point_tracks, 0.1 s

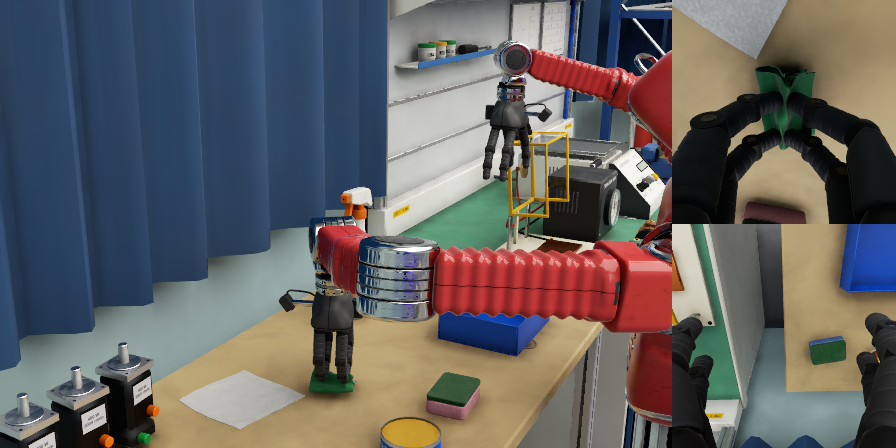R 372 -122 1796, 1 96 28, -52 24 -82, 126, tips 18 -74 147, 18 74 147, -18 74 147, -18 -74 147. L -4 249 1390, 1 96 28, 17 -28 95, 2, tips 18 9 146, 18 -8 146, -18 -9 147, -18 7 147. Camera 1517, 0 -96 -28
0: (508.4, 112.2, 1.763)
1: (516.7, 161.0, 1.856)
2: (493.5, 173.5, 1.736)
3: (0.018, -0.074, 0.147)
4: (0.018, 0.074, 0.147)
5: (-0.018, 0.074, 0.147)
6: (-0.018, -0.074, 0.147)
10: (332.3, 304.3, 1.356)
11: (334.0, 367.7, 1.400)
12: (331.8, 373.4, 1.379)
13: (0.018, 0.009, 0.146)
14: (0.018, -0.008, 0.146)
15: (-0.018, -0.009, 0.147)
16: (-0.018, 0.007, 0.147)

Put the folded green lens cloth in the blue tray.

0: (508.6, 112.3, 1.763)
1: (516.8, 161.1, 1.857)
2: (493.7, 173.6, 1.737)
10: (332.3, 303.1, 1.355)
11: (333.9, 366.7, 1.399)
12: (331.9, 372.0, 1.380)
13: (0.018, 0.004, 0.144)
14: (0.018, -0.001, 0.143)
15: (-0.018, -0.001, 0.144)
16: (-0.018, -0.002, 0.143)
